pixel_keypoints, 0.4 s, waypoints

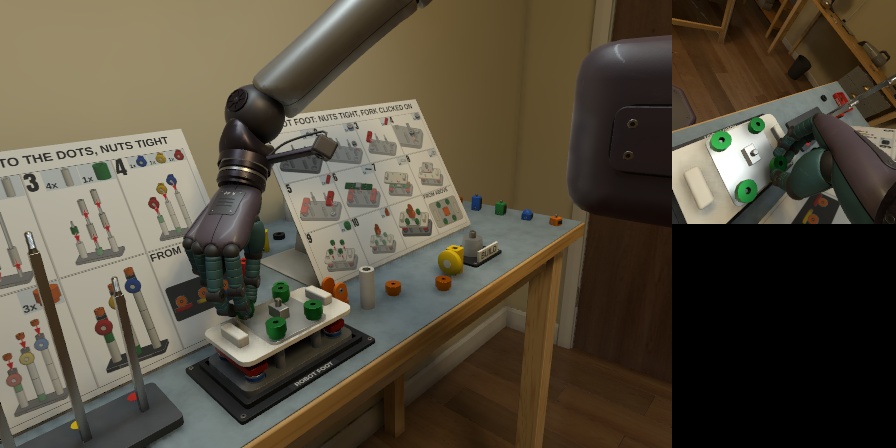R -110 93 543, 6 95 32, -29 32 -90, 13, tips 15 31 124, 24 60 125, 6 60 125, -10 40 60, -21 40 54. Base. Camera 329, -6 -95 -31

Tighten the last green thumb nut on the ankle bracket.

R395469500417611477400616522t503526489i498486495m500487494r500502496l500501498 B500500500
